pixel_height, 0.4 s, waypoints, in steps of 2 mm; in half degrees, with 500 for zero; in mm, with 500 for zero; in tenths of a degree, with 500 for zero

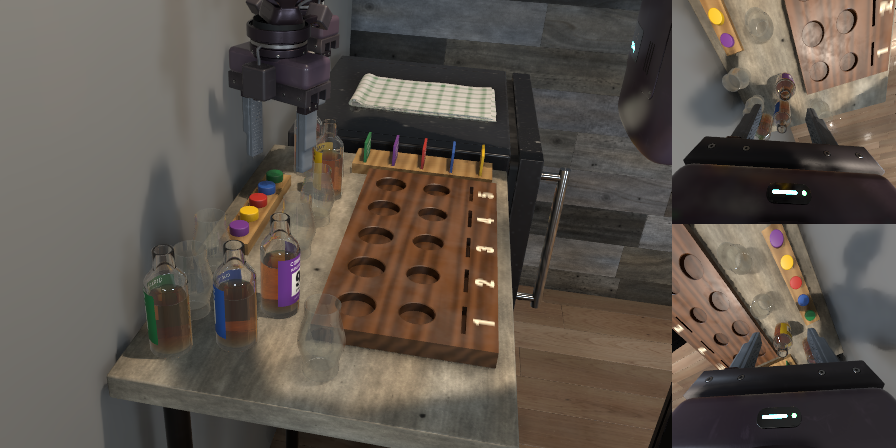R -43 346 1039, 0 100 0, -82 0 57, 66. L -54 329 758, 0 100 0, 83 0 -56, 64. Base. Camera 1414, 2 49 87, 100 -4 0

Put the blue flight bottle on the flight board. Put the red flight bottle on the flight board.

R290099526500469499500 L264161532500551500500 B500500500
